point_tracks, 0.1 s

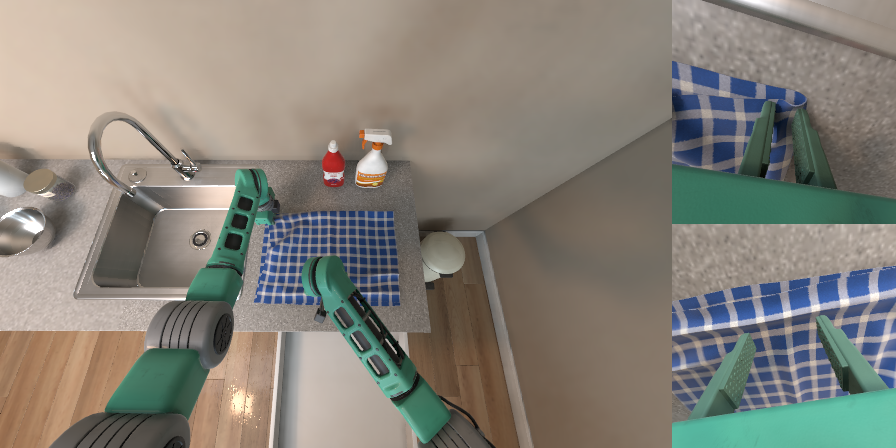R -25 197 745, 0 36 93, -100 8 -3, 68. L -225 -15 879, 0 37 93, 0 -93 37, 20. Base. Head 0 69. Camera 973, 0 -36 -93
0: (325.5, 282.8, 0.633)
1: (341.4, 286.8, 0.747)
2: (312.3, 289.3, 0.744)
10: (262.7, 204.0, 0.767)
11: (272.3, 213.8, 0.886)
12: (271.2, 224.1, 0.871)
base: (0.000, 0.000, 0.000)
head: (-0.002, 1.201)

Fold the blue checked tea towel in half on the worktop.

0: (325.5, 282.9, 0.633)
1: (341.5, 286.9, 0.747)
2: (312.4, 289.4, 0.744)
10: (263.0, 204.0, 0.770)
11: (272.6, 214.5, 0.888)
12: (271.7, 223.1, 0.875)
